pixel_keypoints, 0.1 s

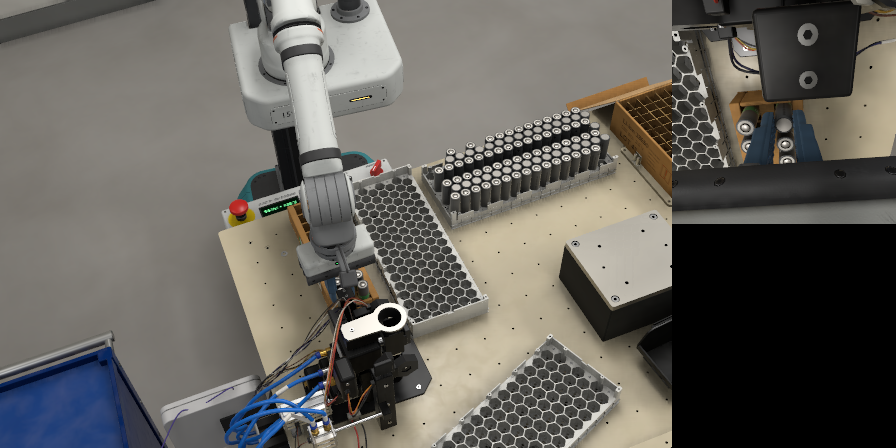R 9 109 1326, 9 64 76, -93 32 -16, 17. Camera 1144, -9 -65 -76

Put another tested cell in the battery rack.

R498528498510594497499600499
